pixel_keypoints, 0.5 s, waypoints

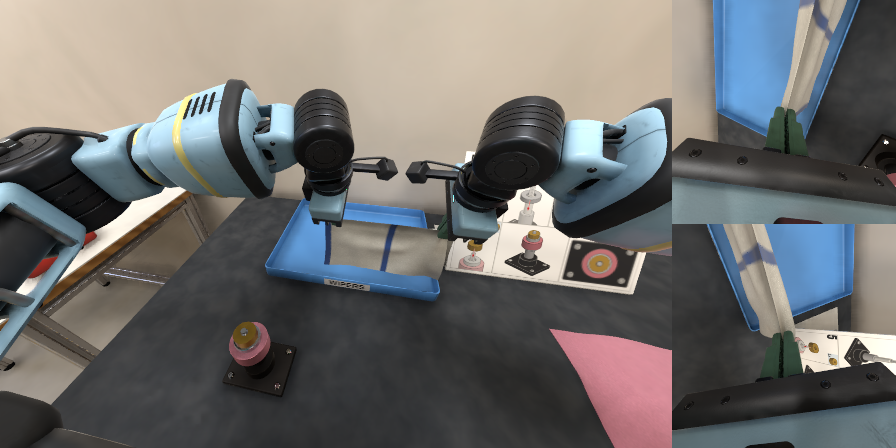R 204 13 419, 7 46 89, 18 -88 44, 2. L 2 -12 449, 9 46 88, -17 88 -44, 2. Base. Camera 1316, 0 -78 -63

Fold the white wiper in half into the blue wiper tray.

R588425725573470694573460680 L474410709484457683485448670 B500500500
